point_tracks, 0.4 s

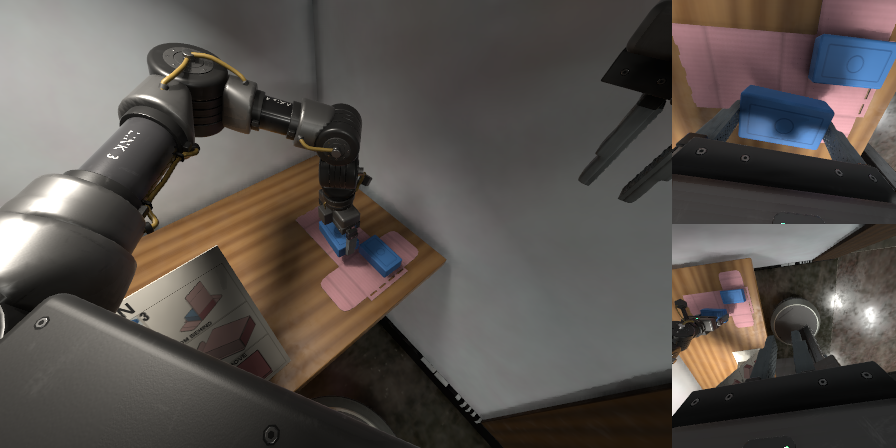R 251 -42 244, 0 63 77, 71 55 -45, 22. L 6 25 692, 0 63 77, 50 67 -55, 104. Base. Head 20 50. Camera 629, 0 -64 -77
0: (786.2, 11.9, 0.152)
1: (588.3, 166.1, 0.254)
2: (642.6, 188.1, 0.235)
10: (337.8, 200.1, 0.600)
11: (350.2, 250.7, 0.659)
12: (325.7, 217.0, 0.726)
base: (0.000, 0.000, 0.000)
head: (0.349, 0.880)

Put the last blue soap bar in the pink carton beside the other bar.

0: (785.5, 13.2, 0.152)
1: (588.1, 166.7, 0.254)
2: (642.3, 188.7, 0.235)
10: (369.0, 224.4, 0.550)
11: (380.4, 272.6, 0.616)
12: (348.8, 241.6, 0.670)
